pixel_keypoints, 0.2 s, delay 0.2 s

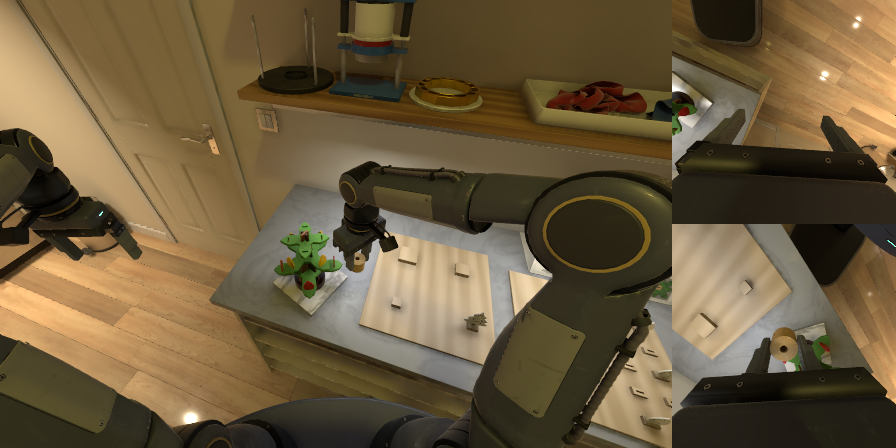R 51 87 625, 1 71 71, -80 43 -42, 37. L -474 60 536, 0 70 71, -100 2 -2, 110. Base. Camera 1586, 0 -70 -71

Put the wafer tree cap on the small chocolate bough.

R507462467513513472498529470 L227477500 B500500500
